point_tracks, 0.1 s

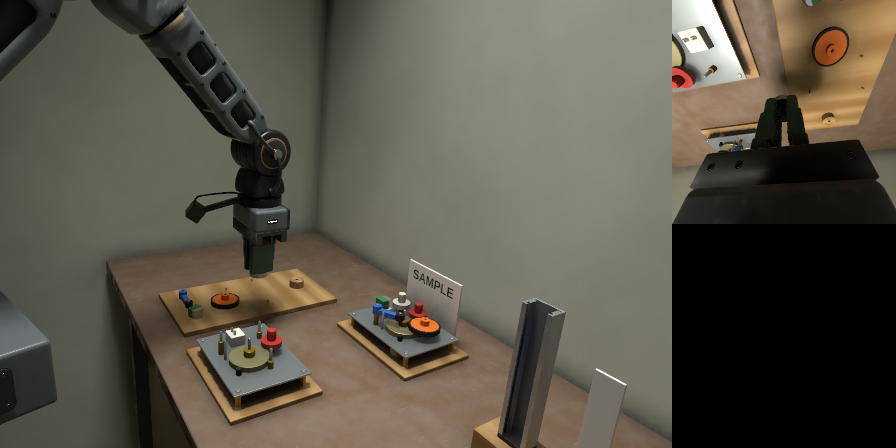R -128 65 819, -6 95 30, -54 -29 79, 11. Base. Camera 422, 6 -95 -30
0: (258.9, 191.8, 0.783)
1: (261.5, 265.5, 0.807)
2: (253.8, 259.0, 0.832)
base: (0.000, 0.000, 0.000)

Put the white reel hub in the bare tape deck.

0: (259.3, 196.7, 0.747)
1: (261.6, 273.5, 0.772)
2: (254.4, 267.2, 0.794)
